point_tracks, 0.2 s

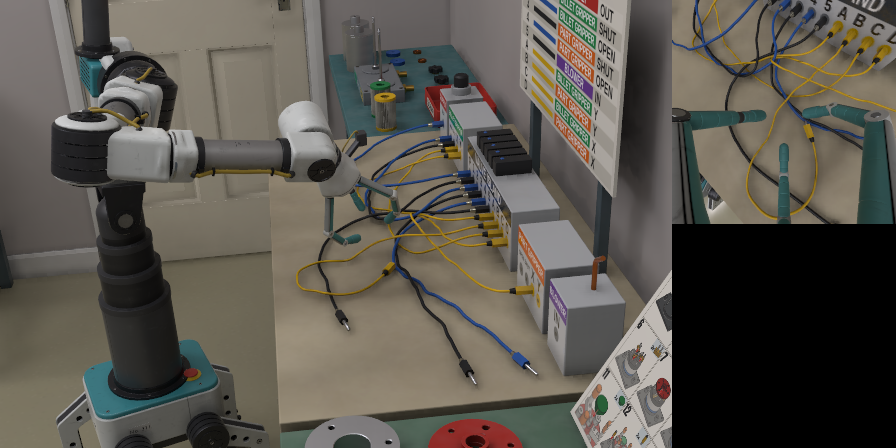R 65 1 1762, 40 53 74, 32 68 -66, 60, tips 0 -35 182, 32 18 187, -32 19 187. Base. Camera 877, -6 -89 -45
0: (344.7, 187.5, 1.673)
1: (362.6, 209.1, 1.788)
2: (377.1, 237.9, 1.736)
3: (0.000, -0.035, 0.182)
4: (0.032, 0.018, 0.187)
5: (-0.032, 0.019, 0.187)
base: (0.000, 0.000, 0.000)

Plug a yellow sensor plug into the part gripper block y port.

0: (349.7, 192.7, 1.660)
1: (369.3, 217.1, 1.771)
2: (376.3, 245.0, 1.725)
3: (0.000, -0.031, 0.170)
4: (0.027, 0.016, 0.171)
5: (-0.027, 0.016, 0.171)
